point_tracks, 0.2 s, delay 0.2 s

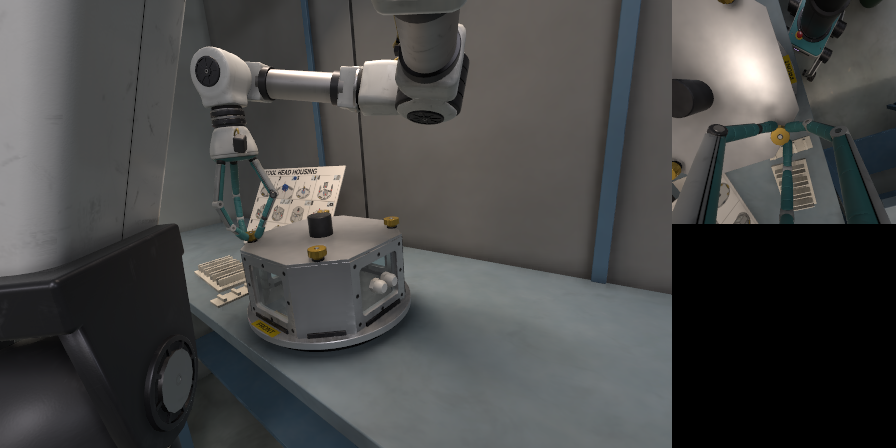R -172 21 606, 10 97 24, -99 8 9, 19, tips 0 -18 198, 9 3 197, -14 15 199. Base. Camera 328, -10 -96 -25
0: (237.0, 172.3, 0.577)
1: (257.2, 232.7, 0.604)
2: (238.2, 234.2, 0.608)
3: (0.000, -0.018, 0.198)
4: (0.009, 0.003, 0.197)
5: (-0.014, 0.015, 0.199)
base: (0.000, 0.000, 0.000)

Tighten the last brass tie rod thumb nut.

0: (238.8, 171.9, 0.583)
1: (260.4, 229.9, 0.622)
2: (239.0, 234.7, 0.604)
3: (0.000, -0.019, 0.198)
4: (0.012, 0.004, 0.197)
5: (-0.016, 0.016, 0.199)
